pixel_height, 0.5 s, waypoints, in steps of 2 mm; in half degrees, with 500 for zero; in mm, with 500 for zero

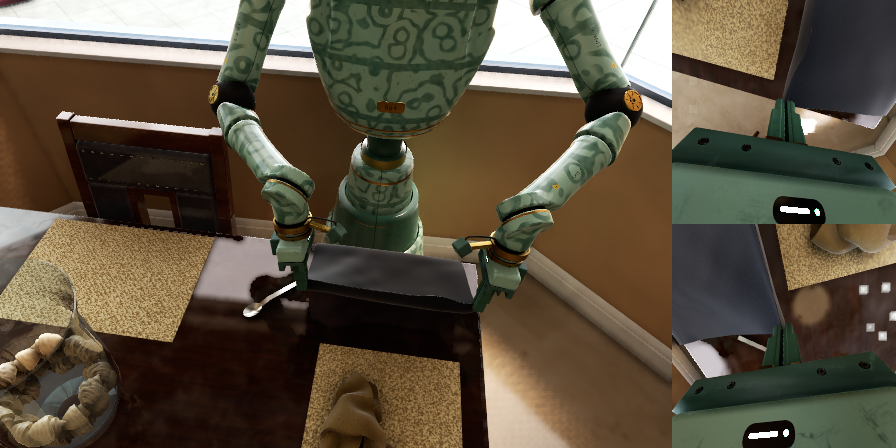R -51 768 531, 10 96 -25, -14 -24 -96, 2. L 288 770 488, -16 96 -21, 13 23 96, 2. Camera 1670, 1 75 67, 100 -2 0

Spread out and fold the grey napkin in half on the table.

R295326432471500503499 L476349430471500505498
